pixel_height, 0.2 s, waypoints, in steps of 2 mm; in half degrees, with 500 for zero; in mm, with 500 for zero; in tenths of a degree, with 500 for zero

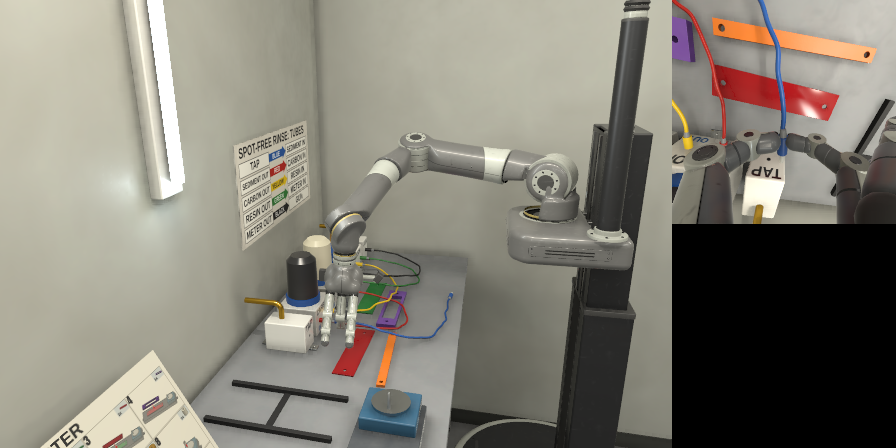R -5 673 1252, -6 100 0, -12 -1 -99, 5, tips 0 -16 157, 30 126 156, 0 12 159, -30 125 157. Base. Camera 1570, -1 30 95, 100 3 0

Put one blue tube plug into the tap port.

R329337419501510499496t500514492i500500500m500476484 B500500500
